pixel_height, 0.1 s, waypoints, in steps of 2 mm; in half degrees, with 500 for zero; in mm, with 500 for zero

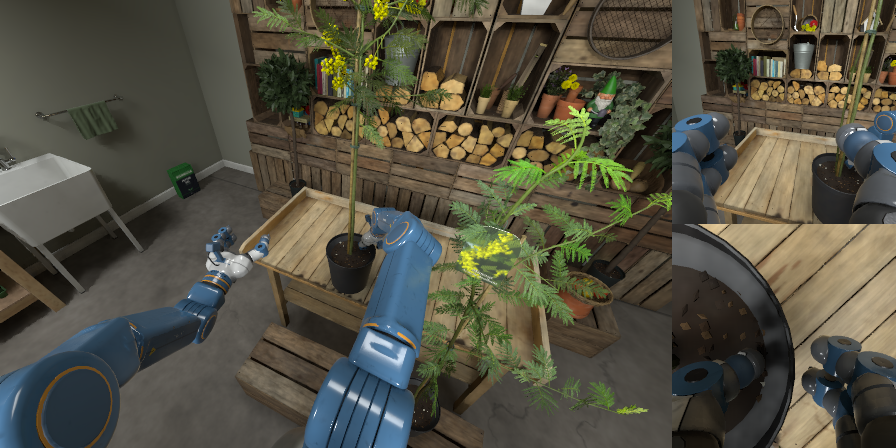R 147 749 755, -7 93 36, 95 -5 32, 31, tips 0 -26 116, 15 29 118, -15 26 117. L -229 455 477, 25 -10 96, 96 -10 -26, 80, tips 0 52 116, 15 -50 118, -15 -50 118. Camera 1771, 0 65 76, 100 0 0

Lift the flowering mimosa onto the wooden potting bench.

R371243511500500499488t500506500i500492500m500494500 L245238657499499500501t500501500i500500500m500500500
